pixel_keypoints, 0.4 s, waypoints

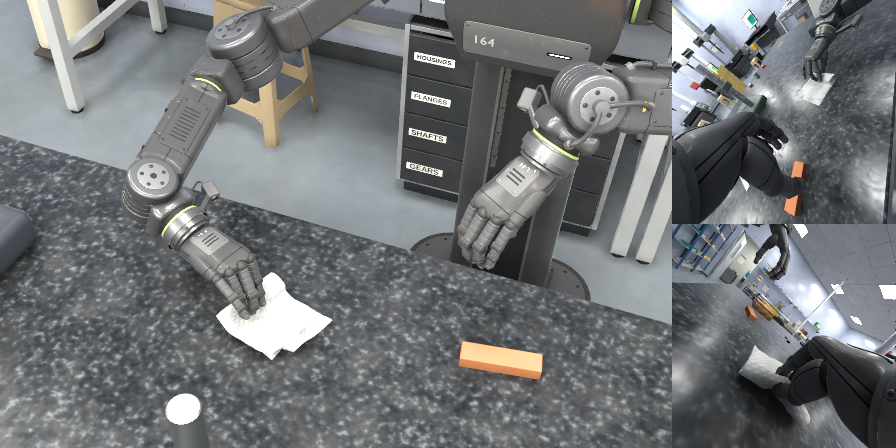R -106 102 1064, 38 85 37, 65 3 -76, 0, tips 11 32 104, 19 42 105, 2 41 106, -11 38 102, -23 69 92. L 185 19 968, 1 72 69, 85 -37 37, 49, tips 13 -8 104, 18 -70 105, 3 -70 105, -10 -70 102, -23 -72 92. Camera 836, 0 -72 -70

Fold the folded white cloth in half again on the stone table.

R388479467419596476429599477t504524489i497486493m503492496r500500500 L666408499677505501629541499t500500500m500500500r500500500l500500500
